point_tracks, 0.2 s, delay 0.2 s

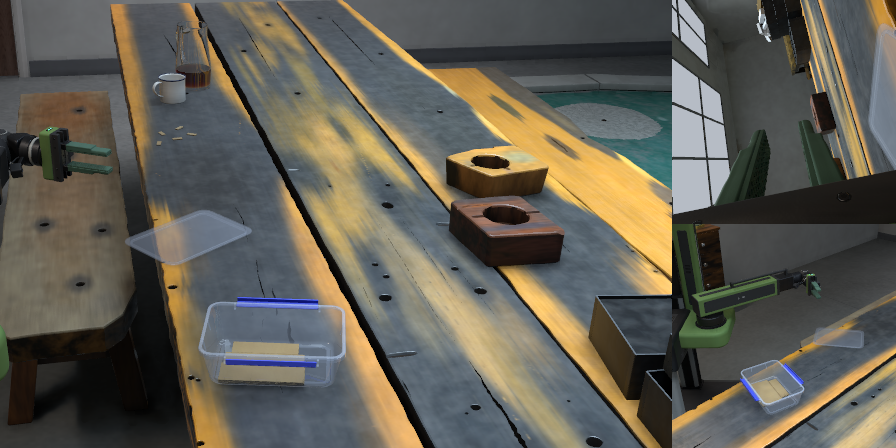R -505 -137 2071, 96 15 -22, -4 90 43, 30. Camera 969, 4 -90 -43
0: (54.5, 153.1, 2.097)
1: (103.1, 149.6, 2.060)
2: (104.6, 170.9, 2.081)

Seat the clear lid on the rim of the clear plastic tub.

0: (56.4, 174.0, 2.118)
1: (104.7, 171.5, 2.082)
2: (105.9, 192.3, 2.103)
